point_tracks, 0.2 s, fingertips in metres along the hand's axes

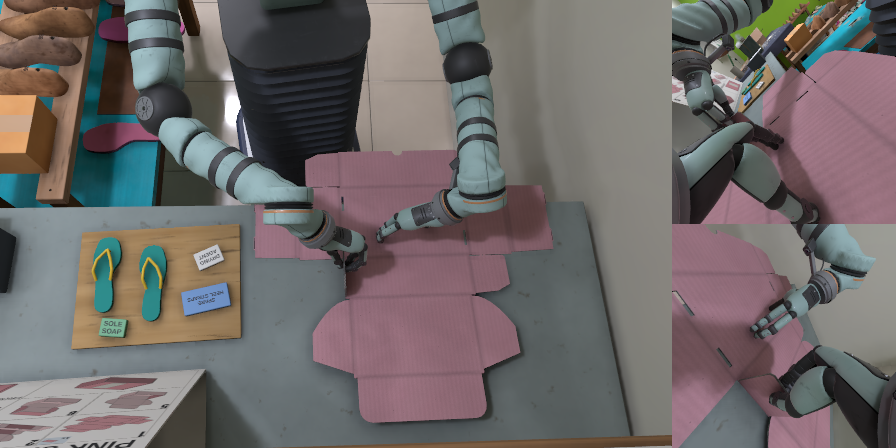R 17 72 953, -4 61 79, 100 1 4, 0, tips 12 32 104, 16 42 105, 4 43 105. L 135 12 1030, -6 35 94, 97 -21 14, 81, tips 13 7 103, 18 -89 104, 4 -90 105. Base. Camera 981, 4 -34 -94
0: (348.6, 221.9, 0.859)
1: (339.1, 262.6, 0.953)
2: (350.2, 262.7, 0.954)
3 thumb: (0.012, 0.032, 0.104)
4 index: (0.016, 0.042, 0.105)
5 middle: (0.004, 0.043, 0.105)
10: (416.6, 205.8, 0.917)
11: (428.1, 223.5, 1.037)
12: (379.3, 234.4, 1.023)
13 thumb: (0.013, 0.007, 0.103)
14 index: (0.018, -0.089, 0.104)
15 middle: (0.004, -0.090, 0.105)
base: (0.000, 0.000, 0.000)

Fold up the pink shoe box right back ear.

0: (347.9, 207.3, 0.874)
1: (339.1, 256.6, 0.955)
2: (350.1, 256.7, 0.956)
3 thumb: (0.015, 0.046, 0.098)
4 index: (0.017, 0.033, 0.101)
5 middle: (0.004, 0.037, 0.102)
10: (414.5, 208.1, 0.924)
11: (427.5, 224.4, 1.043)
12: (378.9, 235.8, 1.031)
13 thumb: (0.012, 0.006, 0.103)
14 index: (0.018, -0.090, 0.104)
15 middle: (0.003, -0.086, 0.106)
